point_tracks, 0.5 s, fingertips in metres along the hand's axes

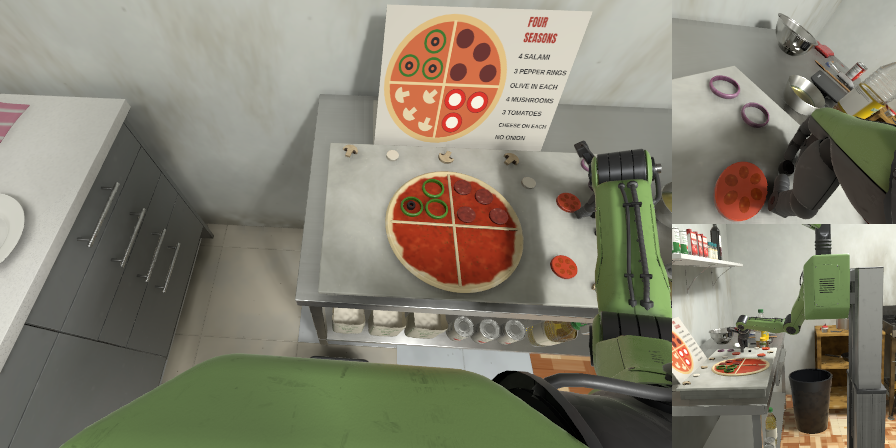R 561 -19 720, 0 47 88, 99 -12 7, 10, tips 17 29 106, 18 64 108, 6 43 74, -10 40 66. Camera 1583, 0 -47 -88
0: (635.8, 182.8, 0.614)
1: (584.9, 215.3, 0.719)
2: (597.8, 213.6, 0.721)
3 thumb: (0.017, 0.029, 0.106)
4 index: (0.018, 0.064, 0.108)
5 middle: (0.006, 0.043, 0.074)
6 ring: (-0.010, 0.040, 0.066)

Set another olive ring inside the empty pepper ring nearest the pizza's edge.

0: (636.0, 182.8, 0.614)
1: (586.2, 215.1, 0.719)
2: (596.7, 213.8, 0.721)
3 thumb: (0.017, 0.031, 0.106)
4 index: (0.018, 0.059, 0.107)
5 middle: (0.006, 0.044, 0.073)
